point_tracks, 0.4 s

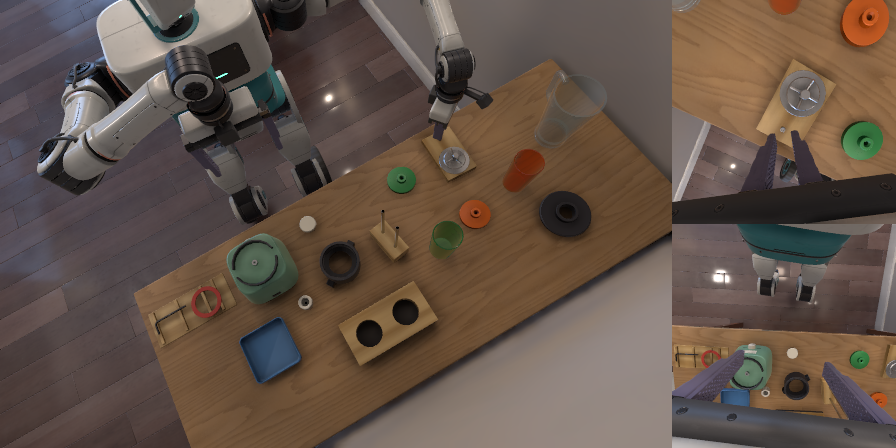R -184 -141 837, 11 31 95, 91 -41 3, 128. L 285 -256 1108, 11 31 94, -44 87 -24, 24. Base. Camera 1067, -11 -31 -95
0: (224.3, 123.7, 0.724)
1: (212.9, 169.6, 0.835)
2: (278.5, 140.3, 0.839)
10: (445.9, 103.4, 0.995)
11: (436.2, 136.0, 1.103)
12: (442.3, 122.8, 1.113)
base: (0.000, 0.000, 0.000)

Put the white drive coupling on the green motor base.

0: (224.3, 123.6, 0.724)
1: (213.0, 169.6, 0.835)
2: (278.5, 140.2, 0.839)
10: (446.0, 104.1, 0.998)
11: (436.5, 136.5, 1.106)
12: (442.6, 123.3, 1.117)
